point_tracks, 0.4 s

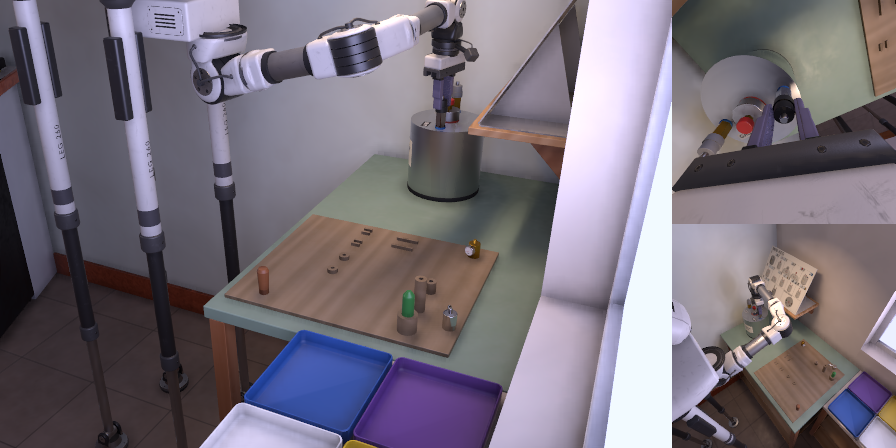R 260 -297 1648, 0 89 46, -66 34 -66, 29. Base. Camera 741, 0 -89 -46
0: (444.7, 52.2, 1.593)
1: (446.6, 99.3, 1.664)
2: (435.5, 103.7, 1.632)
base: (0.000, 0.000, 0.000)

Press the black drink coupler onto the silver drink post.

0: (445.1, 52.3, 1.593)
1: (445.4, 100.0, 1.659)
2: (437.3, 103.2, 1.636)
